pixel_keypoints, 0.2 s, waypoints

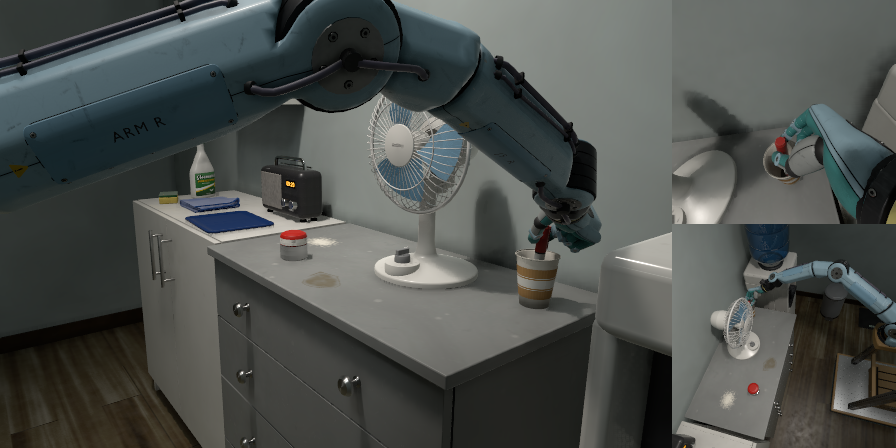R 347 20 858, -22 50 84, 95 -7 29, 5, tips 15 33 124, 16 59 125, 7 45 63, -10 43 56, -22 42 50. Camera 477, -1 -98 -22

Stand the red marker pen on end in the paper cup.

R750464502700522502709520501t501511497i502489496m500500500r500500500l500500500
